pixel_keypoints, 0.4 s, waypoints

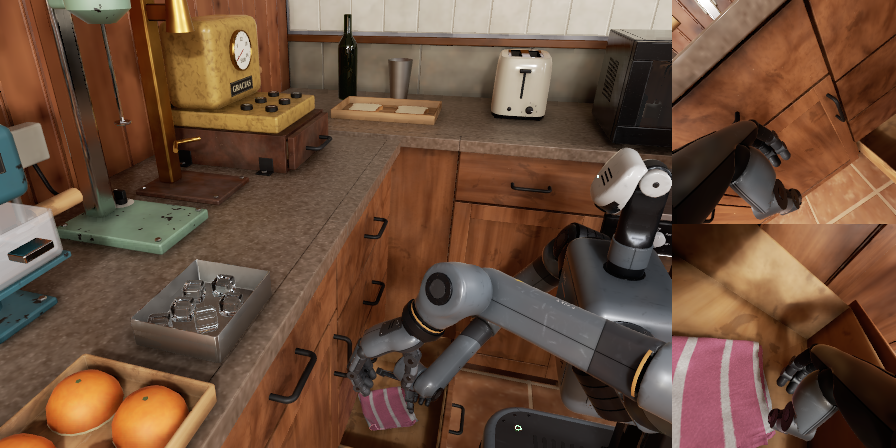R 238 546 1472, -1 94 35, 52 -29 80, 32, tips 17 23 123, 26 71 125, 6 71 125, -15 71 121. L 84 251 788, 9 90 42, 95 5 -30, 42, tips 17 -17 123, 26 -76 125, 6 -76 125, -15 -76 121. Camera 1301, -1 -90 -44

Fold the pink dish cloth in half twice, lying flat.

R573736484569792489582776485t500500500i500500500m500500500r500500500 L547638500567732501533724499t500500500i500500500m500500500r500500500
